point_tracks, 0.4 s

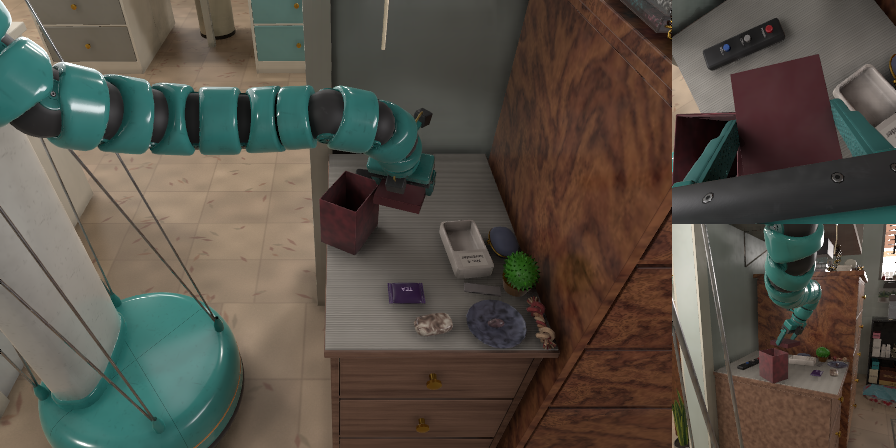R 133 -79 954, 19 25 95, 94 23 -25, 90. Camera 1406, -1 -73 -69
0: (399.1, 160.1, 0.839)
1: (376.0, 176.8, 0.967)
2: (430.7, 188.7, 0.940)

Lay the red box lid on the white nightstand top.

0: (403.8, 200.5, 0.894)
1: (382.0, 211.6, 1.020)
2: (431.3, 222.1, 0.997)
